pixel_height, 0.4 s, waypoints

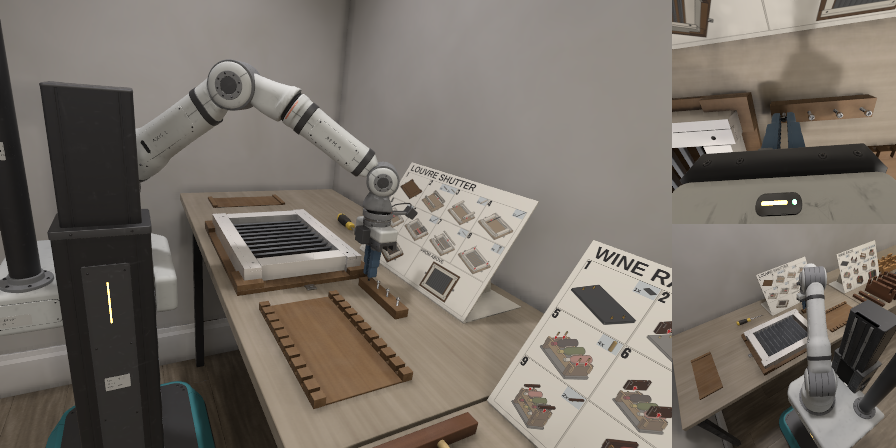R 120 398 852, 0 100 0, 45 0 -89, 9. Base. Camera 445, 3 32 95, 100 -9 0

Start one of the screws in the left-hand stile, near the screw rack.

R369269047501501500492 B500500500
